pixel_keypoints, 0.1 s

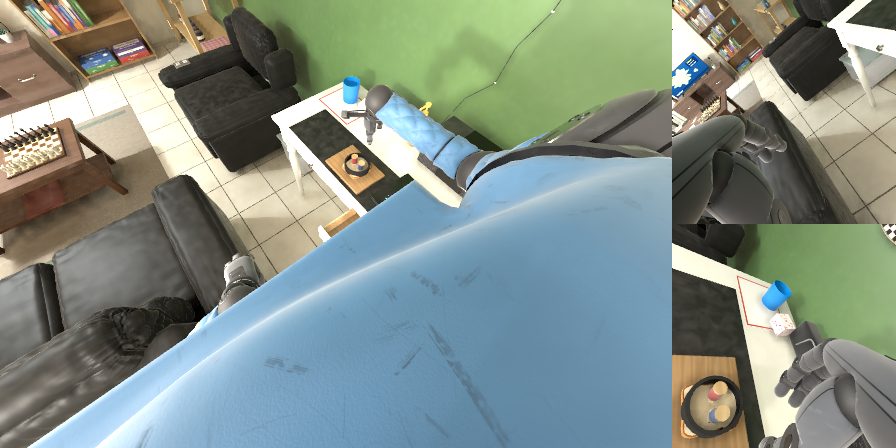R 119 -312 783, 8 46 88, 11 -88 45, 40, tips 17 18 123, 26 75 125, 6 75 124, -13 40 66. L -207 141 590, 0 44 90, 60 72 -35, 96, tips 17 13 122, 29 -106 123, 6 -107 125, -18 -107 121. Camera 1616, 0 -44 -90

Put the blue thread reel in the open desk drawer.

R532308517528367512533347516t500498500i500502500m500502501r500500500 L404560500
